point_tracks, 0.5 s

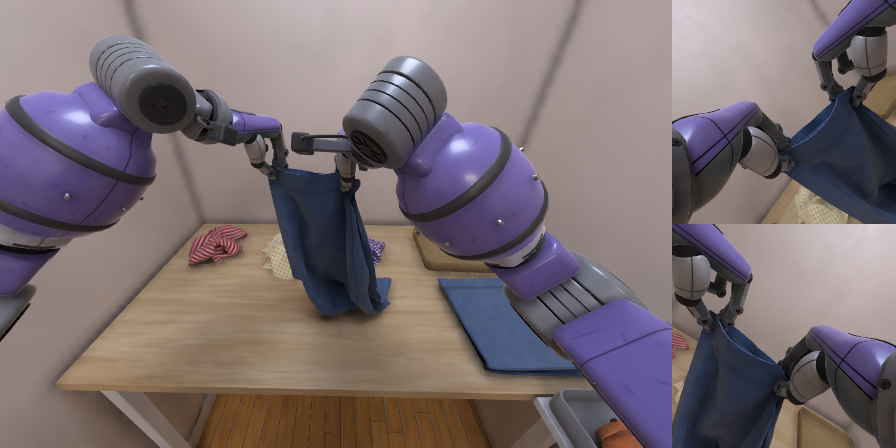R 16 -75 431, -9 55 83, -3 -83 55, 1, tips 15 39 123, 24 55 126, 6 55 125, -10 43 56. L -113 -97 444, 8 58 81, -46 74 -49, 0, tips 16 -40 124, 24 -54 126, 6 -53 124, -10 -43 56. Base. Head 0 32. Camera 1351, 0 -85 -52
0: (353.9, 121.2, 0.331)
1: (344.0, 185.8, 0.425)
2: (343.5, 177.2, 0.437)
3: (0.015, 0.039, 0.123)
4: (0.024, 0.055, 0.126)
5: (0.006, 0.055, 0.125)
6: (-0.010, 0.043, 0.056)
10: (250.1, 108.1, 0.347)
11: (270.9, 174.2, 0.439)
12: (277.2, 167.4, 0.449)
13: (0.016, -0.040, 0.124)
14: (0.024, -0.054, 0.126)
15: (0.006, -0.053, 0.124)
16: (-0.010, -0.043, 0.056)
base: (0.000, 0.000, 0.000)
head: (-0.001, 0.551)

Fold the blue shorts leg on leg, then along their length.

0: (323.4, 132.3, 0.312)
1: (320.1, 201.9, 0.398)
2: (320.7, 193.6, 0.411)
3: (0.018, 0.058, 0.115)
4: (0.021, 0.043, 0.120)
5: (0.005, 0.046, 0.120)
10: (217.0, 118.1, 0.334)
11: (244.6, 188.4, 0.418)
12: (252.4, 181.7, 0.429)
13: (0.017, -0.061, 0.115)
14: (0.021, -0.042, 0.120)
15: (0.005, -0.044, 0.120)
16: (-0.010, -0.042, 0.056)
